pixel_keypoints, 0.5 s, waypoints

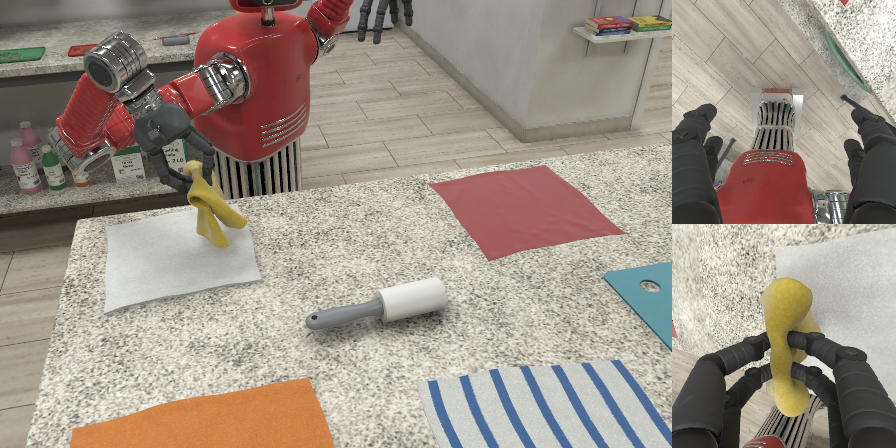R -239 -76 1088, 44 74 50, -87 50 2, 6, tips 18 -13 145, 18 8 143, -18 10 144, -18 -12 145. L 109 -429 1358, 2 83 55, -54 48 -70, 126, tips 18 74 147, 18 -74 147, -18 -74 147, -18 74 147. Camera 1549, -2 -83 -55

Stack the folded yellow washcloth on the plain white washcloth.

R323364486368439496359448496t500523487i500472483m500470481r500534479 L550130500
